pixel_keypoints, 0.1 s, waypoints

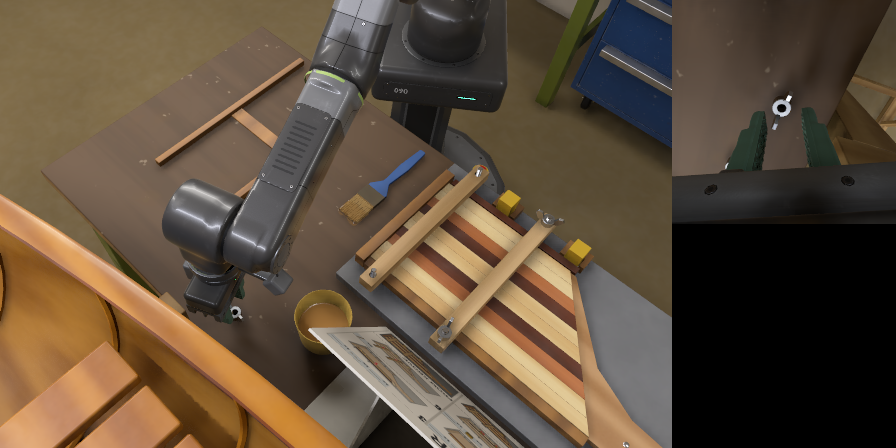R -149 113 869, -2 53 85, -34 80 -50, 30. Base. Camera 846, 2 -53 -85

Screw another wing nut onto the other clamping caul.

R382558499402595499387640500 B500500500
